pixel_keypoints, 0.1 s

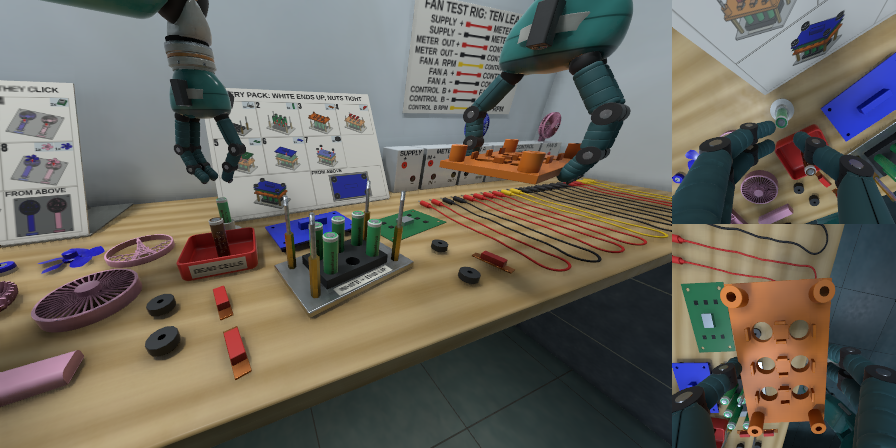R 213 -77 264, 0 91 42, 56 35 -75, 85, tips 0 -52 146, 12 50 147, -12 50 147. L -207 -89 388, 0 91 42, 98 8 -18, 19, tips 0 19 145, 12 -17 147, -12 -17 147. Head -6 25. Camera 201, 0 -91 -42

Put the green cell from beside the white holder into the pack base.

R721207500638395482730410524t500536495i500472497m500471497 L362304497392423499370422501t500500500i500500500m500500500
